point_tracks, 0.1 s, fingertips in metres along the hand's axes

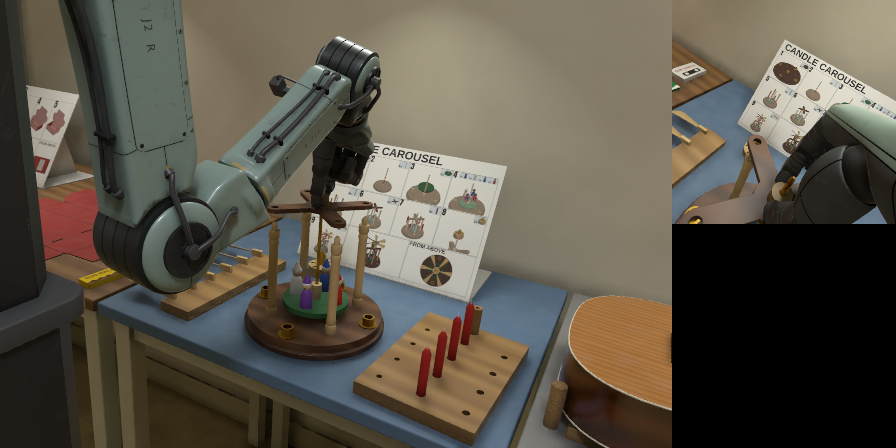R -23 -50 960, -28 87 41, 35 -30 89, 7, tips 20 38 148, 21 75 150, 8 54 76, -13 52 67. Base. Camera 527, 7 -94 -34
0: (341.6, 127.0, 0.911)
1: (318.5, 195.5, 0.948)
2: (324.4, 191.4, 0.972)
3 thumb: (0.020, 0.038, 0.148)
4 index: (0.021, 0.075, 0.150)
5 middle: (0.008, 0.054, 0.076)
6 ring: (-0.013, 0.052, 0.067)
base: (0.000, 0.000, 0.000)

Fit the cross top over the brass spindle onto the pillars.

0: (341.4, 130.0, 0.913)
1: (319.2, 197.7, 0.953)
2: (323.5, 194.6, 0.971)
3 thumb: (0.022, 0.049, 0.145)
4 index: (0.023, 0.064, 0.147)
5 middle: (0.008, 0.053, 0.077)
